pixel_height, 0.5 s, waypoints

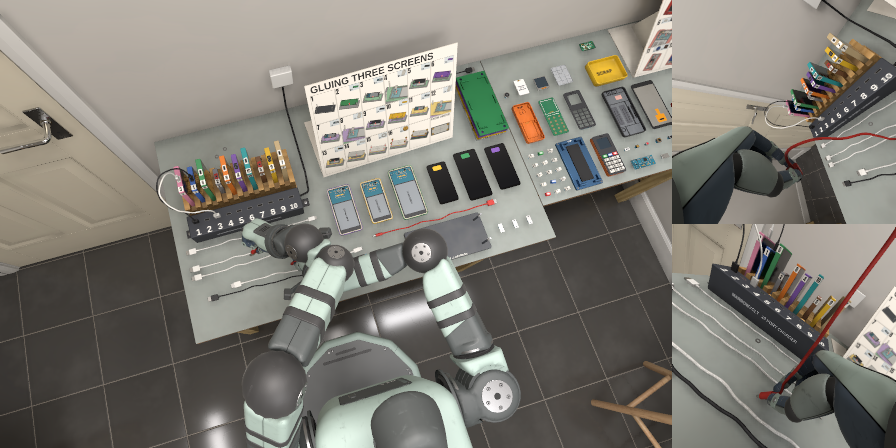R -84 1218 225, -27 96 -2, -24 -5 97, 0, tips 13 32 104, 14 47 104, 5 37 58, -8 35 51. L -151 944 204, -30 91 -28, 70 0 -72, 0, tips 14 -32 104, 14 -46 105, 6 -38 52, -8 -36 47. Base. Camera 1253, 2 96 26, 100 -2 0

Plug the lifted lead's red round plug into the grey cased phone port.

R295260035500500500500t500502499i500498499m500500500r500500500 L255246309t504475488i504522489m500500500r500500500 B500500500
